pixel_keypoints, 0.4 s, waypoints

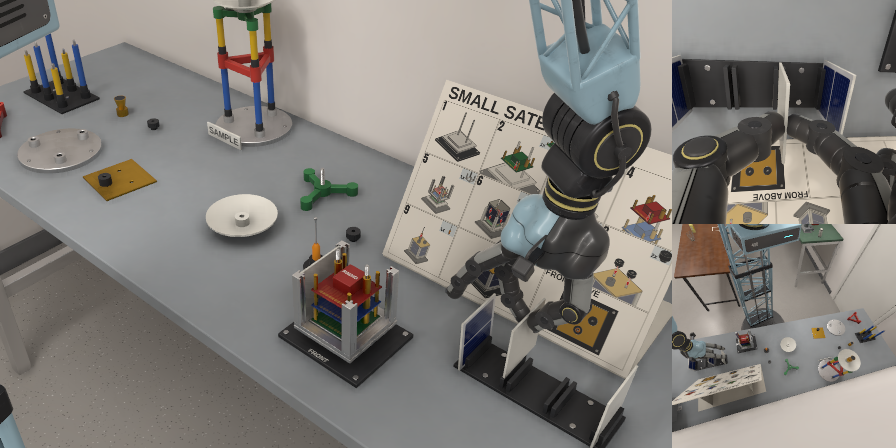R 247 112 945, -7 77 64, -74 -47 48, 0, tips 0 -10 175, 30 95 176, 0 10 177, -30 103 173. Base. Camera 774, 0 -81 -59

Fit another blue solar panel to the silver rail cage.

R707453470692576470676560475t500517491i500500500m500472485r500505497 B500500500
